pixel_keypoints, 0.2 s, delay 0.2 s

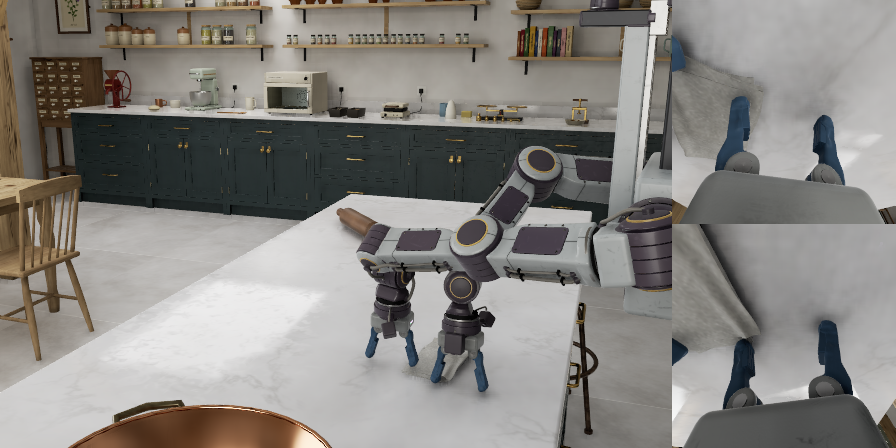R 222 281 1304, -1 99 15, 89 8 -46, 72. L 107 252 1391, 1 94 33, -92 -12 38, 72. Base. Camera 1524, 0 -97 -24

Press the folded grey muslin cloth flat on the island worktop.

R624635501597726501646739500 L555588495532667496577680496
